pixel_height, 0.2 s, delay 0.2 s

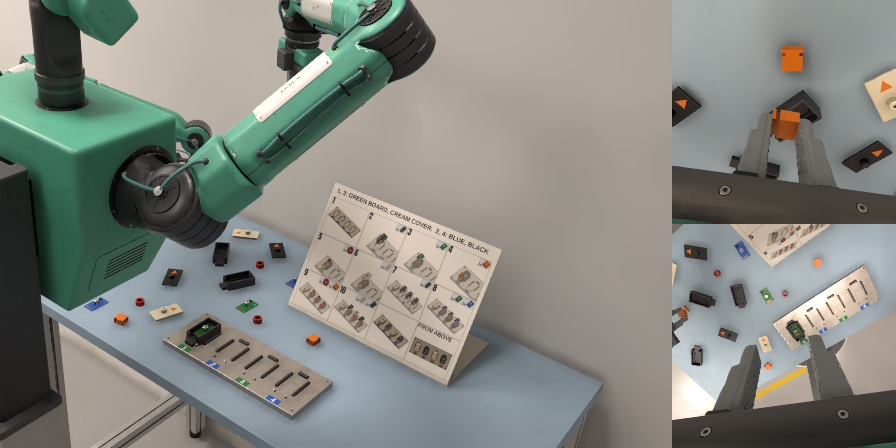R -24 616 1544, 0 100 -1, 50 0 -87, 42. L -234 1036 1799, 14 98 -16, 76 0 65, 21. Base. Camera 1126, 4 49 87, 100 -8 0

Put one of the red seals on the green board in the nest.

R283134411501546501500 L201239089499582500479 B500500500
